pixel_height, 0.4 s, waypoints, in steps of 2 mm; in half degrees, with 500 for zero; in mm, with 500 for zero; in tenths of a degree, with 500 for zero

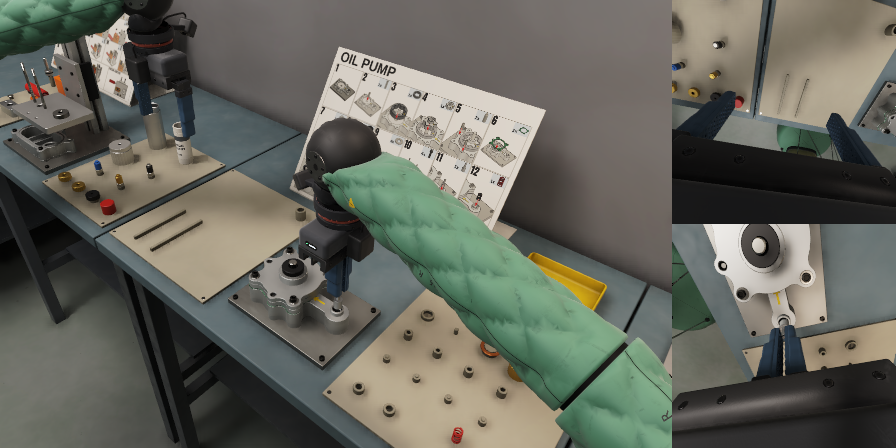R 17 513 527, 0 100 0, 64 0 77, 5. L -282 406 818, -1 100 0, 77 0 -64, 110. Base. Camera 1388, 2 61 79, 100 -3 0

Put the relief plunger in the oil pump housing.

R337288434500500500501 L165117491 B500500500
